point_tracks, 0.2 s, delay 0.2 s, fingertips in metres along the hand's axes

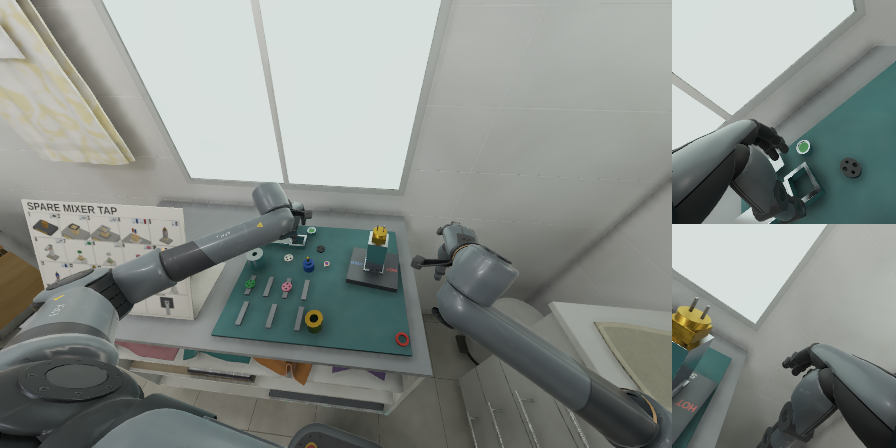R 265 72 559, 12 47 87, 34 -85 41, 96, tips 17 -13 122, 29 106 123, 6 107 125, -18 107 121. L -127 17 741, 0 74 67, -12 67 -73, 65, tips 17 -6 124, 27 -87 125, 6 -87 125, -13 -40 66. Base. Head 15 43. Camera 597, 0 -74 -68
0: (458.6, 230.9, 0.454)
1: (437.6, 273.9, 0.535)
2: (444.2, 231.9, 0.583)
3 thumb: (0.017, -0.013, 0.122)
4 index: (0.029, 0.106, 0.123)
5 middle: (0.006, 0.107, 0.125)
6 ring: (-0.018, 0.107, 0.121)
10: (291.8, 198.7, 0.660)
11: (293.3, 237.3, 0.710)
12: (299.5, 219.7, 0.772)
13 thumb: (0.017, -0.006, 0.124)
14 index: (0.027, -0.087, 0.125)
15 middle: (0.006, -0.087, 0.125)
16 ring: (-0.013, -0.040, 0.066)
base: (0.000, 0.000, 0.000)
head: (0.258, 0.743)

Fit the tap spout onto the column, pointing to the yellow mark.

0: (458.7, 230.9, 0.453)
1: (437.6, 273.9, 0.535)
2: (444.2, 231.9, 0.582)
4 index: (0.029, 0.106, 0.124)
10: (292.3, 202.1, 0.667)
11: (294.0, 240.1, 0.717)
12: (299.8, 222.3, 0.779)
14 index: (0.028, -0.087, 0.125)
base: (0.000, 0.000, 0.001)
